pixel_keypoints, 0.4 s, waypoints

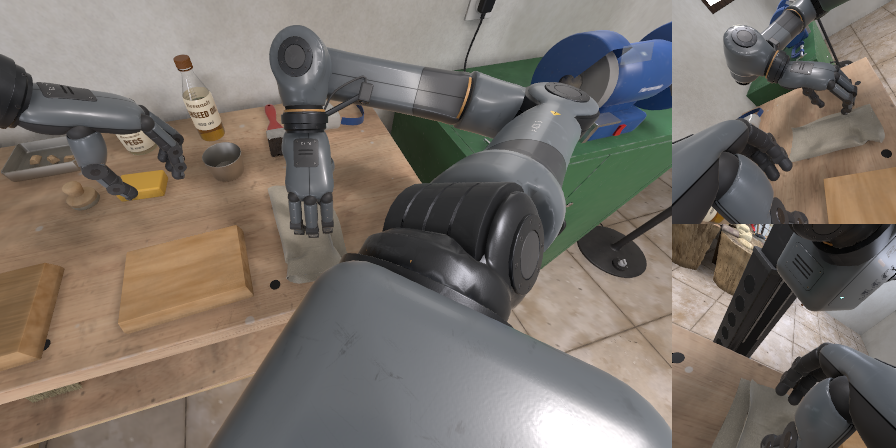R -25 -19 477, 1 56 83, 1 83 -56, 43, tips 17 17 123, 26 76 124, 6 76 124, -15 76 121. L -248 -62 378, 0 59 81, -72 56 -40, 45, tips 17 -16 123, 26 -77 125, 6 -77 124, -15 -77 121. Camera 465, 0 -59 -81

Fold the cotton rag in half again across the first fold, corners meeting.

R477465439477515447486560451t500500500i500500500m500500500r500500500 L252300500289448498339411502t500500500i500500500m500500500r500500500
